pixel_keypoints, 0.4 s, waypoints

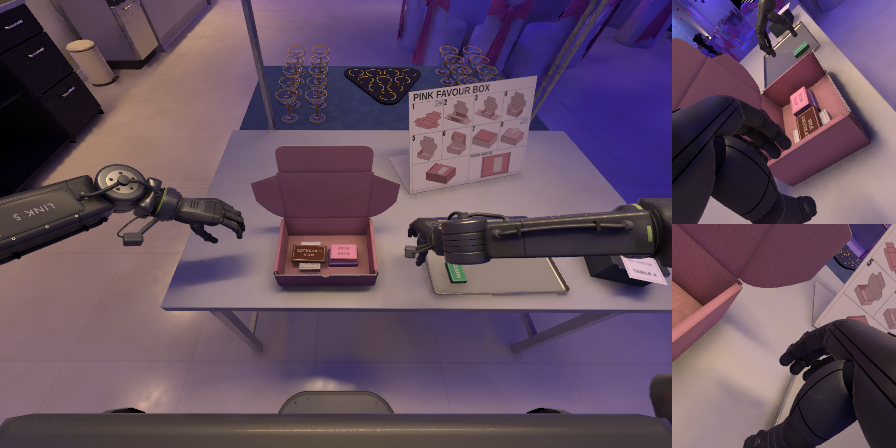R 187 54 618, -2 60 80, -2 -80 60, 65, tips 13 0 105, 18 78 106, 4 78 106, -10 78 102, -23 76 91. L -241 28 579, 17 57 81, -97 24 4, 44, tips 13 -11 104, 17 -68 105, 4 -68 105, -10 -68 102, -23 -70 92. Base. Head 0 53. Camera 1415, 0 -60 -80

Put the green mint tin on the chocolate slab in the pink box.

R653495497636569493623518500t500500500i500500500m500500500r500500500l499502499 L357466500t500500500r500500500l500501500 B500500500
